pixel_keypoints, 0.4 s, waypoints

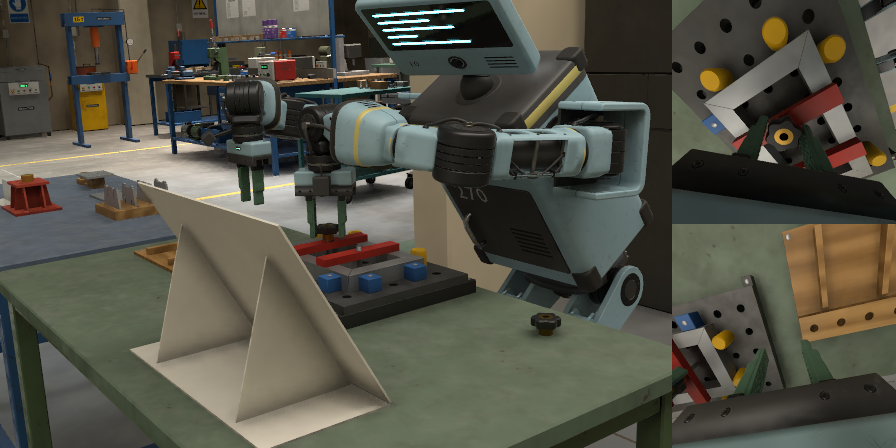R -177 -57 1729, 5 97 22, -57 -16 81, 46. L -16 13 1579, 5 97 22, 98 0 -18, 44. Base. Camera 465, -5 -97 -22

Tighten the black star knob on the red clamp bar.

R412375500 L488418499498513488485506510 B500500500
